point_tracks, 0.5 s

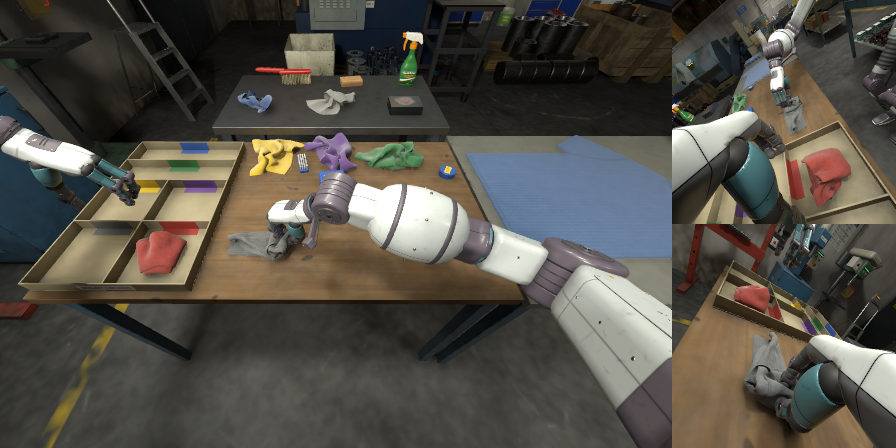R -133 39 708, -9 57 82, -88 -44 20, 5, tips 23 50 150, 30 76 154, 6 75 153. L -544 -57 590, 0 64 77, -99 13 -11, 92, tips 21 -2 153, 30 -114 155, 6 -114 154. Base. Head 0 50. Camera 1408, 0 -64 -77
0: (284.6, 210.9, 0.610)
1: (291.5, 239.0, 0.706)
2: (283.8, 235.0, 0.711)
3: (0.023, 0.050, 0.150)
4: (0.030, 0.076, 0.154)
5: (0.006, 0.075, 0.153)
10: (58.7, 155.3, 0.497)
11: (75.6, 201.6, 0.584)
12: (127.7, 195.8, 0.596)
13: (0.021, -0.002, 0.153)
14: (0.030, -0.114, 0.155)
15: (0.006, -0.114, 0.154)
base: (0.000, 0.000, 0.000)
head: (0.001, 0.879)

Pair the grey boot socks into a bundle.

0: (266.5, 200.6, 0.584)
1: (283.2, 230.6, 0.678)
2: (277.2, 228.1, 0.685)
3: (0.024, 0.069, 0.143)
4: (0.030, 0.059, 0.148)
5: (0.006, 0.069, 0.151)
10: (58.6, 155.4, 0.497)
11: (75.5, 201.7, 0.584)
12: (127.7, 195.9, 0.596)
13: (0.021, -0.001, 0.153)
head: (-0.001, 0.878)
